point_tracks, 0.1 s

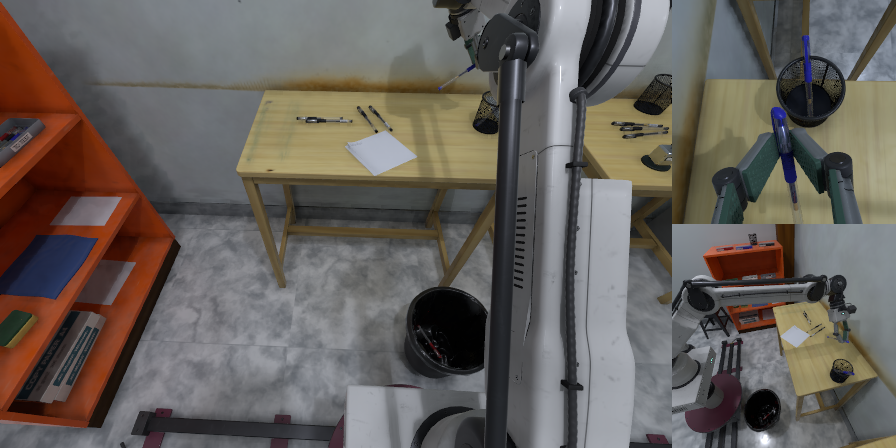R 392 -446 806, 56 44 70, 15 78 -61, 12. Base. Camera 1300, 0 -61 -79
0: (466.7, 20.4, 0.722)
1: (475.1, 58.1, 0.816)
2: (480.3, 63.2, 0.797)
base: (0.000, 0.000, 0.000)

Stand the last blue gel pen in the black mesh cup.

0: (476.8, 18.9, 0.709)
1: (495.4, 51.0, 0.786)
2: (499.0, 54.2, 0.774)
